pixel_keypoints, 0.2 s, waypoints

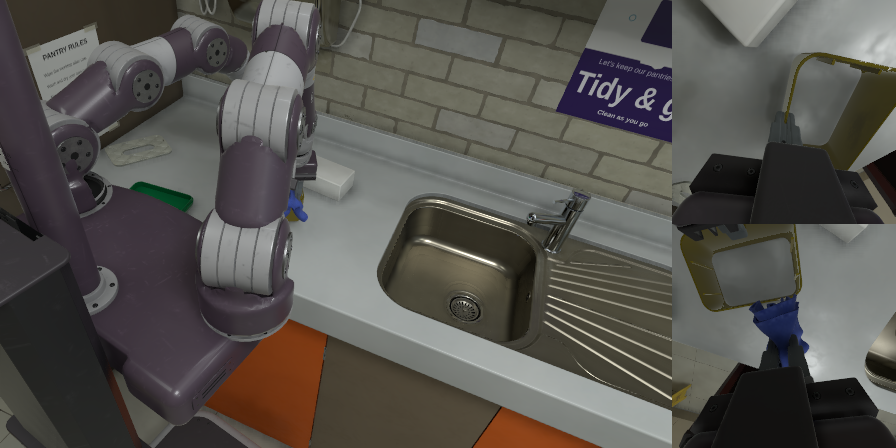R -105 -69 1095, -13 61 78, 98 -3 19, 15. L -187 -127 1270, -11 76 64, 16 65 -74, 2. Base. Camera 833, 11 -74 -67

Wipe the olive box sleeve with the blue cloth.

R459414510449467510461467509 L431371500431431503431426498
